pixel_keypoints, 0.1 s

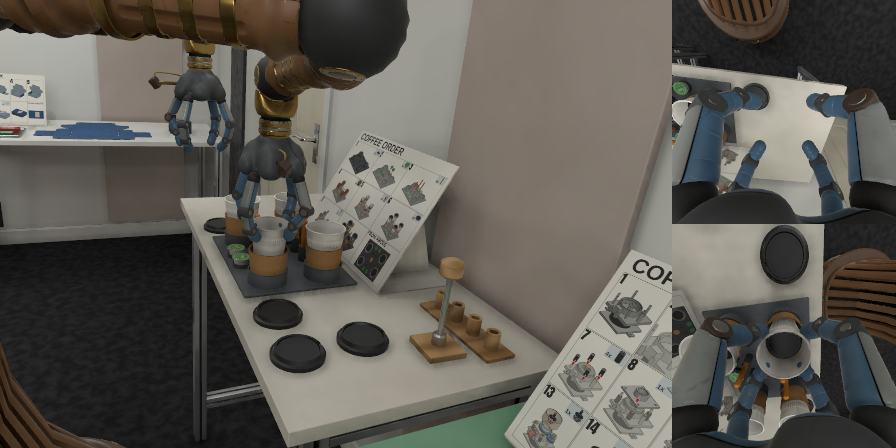R -128 7 957, -9 94 33, -87 -23 42, 66, tips 0 -43 178, 44 0 178, 0 43 178, -44 -1 177. L -349 -212 1268, -8 94 32, -97 -15 20, 92, tips 0 56 179, 56 0 179, 0 -56 179, -56 0 179. Base. Camera 453, 9 -94 -33

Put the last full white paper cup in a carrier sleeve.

R437421502449517505419504499t500507498i490500497m501490497r509500497 L364305500344372500385380499t500500500i500500500m500500500r500500500 B500500500
